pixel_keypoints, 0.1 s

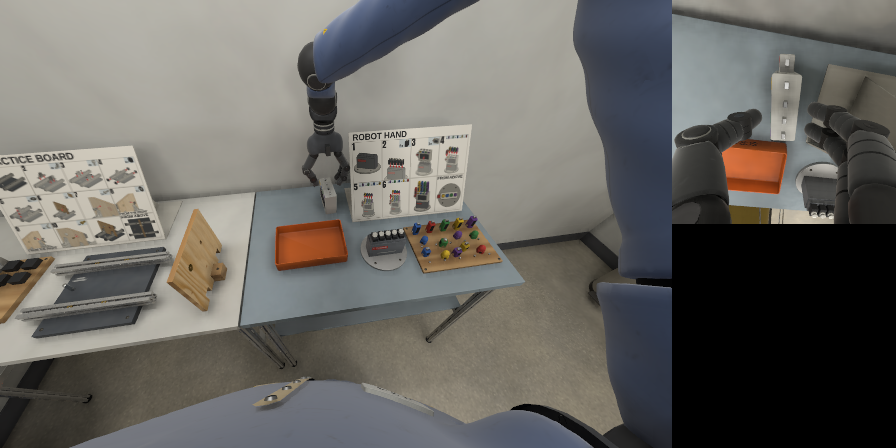R -32 -158 790, 1 66 75, 97 -19 15, 58, tips 0 -41 176, 15 40 178, -15 40 178. Base. Camera 612, 0 -66 -75

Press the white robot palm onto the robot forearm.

R488390509481438509500432507t500500500i500500500m500499500 B500500500
